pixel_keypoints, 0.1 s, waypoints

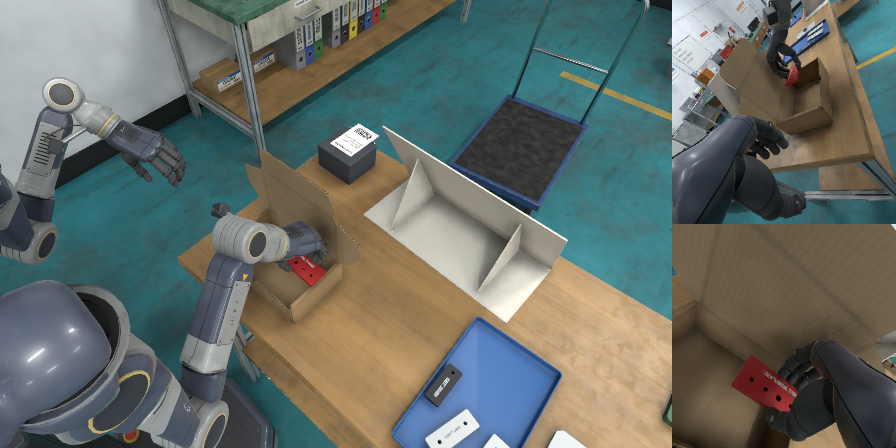R -80 72 893, 1 60 80, 68 -59 44, 38, tips 15 21 124, 21 74 125, 4 74 126, -12 71 121, -28 70 109. L -390 -101 958, 19 59 78, -94 -13 33, 60, tips 15 -9 125, 21 -84 125, 4 -84 126, -12 -85 122, -27 -87 109. Base. Camera 1708, 0 -61 -79

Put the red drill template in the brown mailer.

R450492516449553518464534510t502525493i499485497m500492498r500499499l500500500 L295371500310428501341434499t500500500i500500500m500500500r500500500l500500500 B500500500
